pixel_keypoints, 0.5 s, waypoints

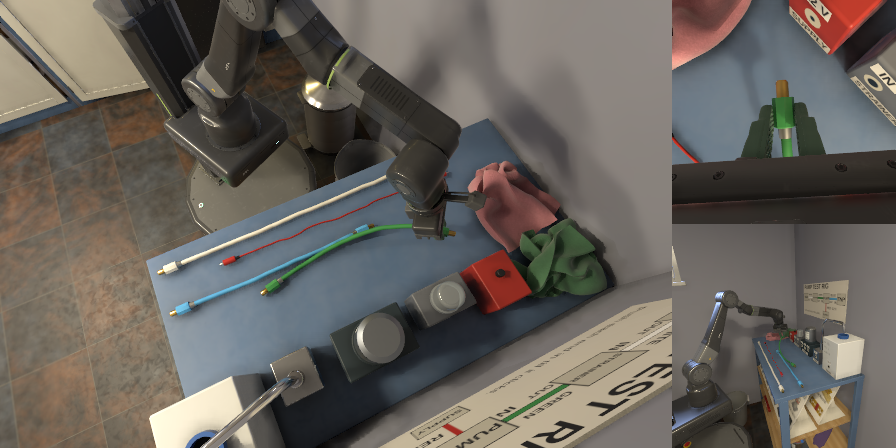R 219 11 753, 41 42 81, -24 91 -35, 20. Base. Camera 785, 0 -37 -93

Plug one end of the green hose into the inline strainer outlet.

R572480490584527477578537488 B500500500
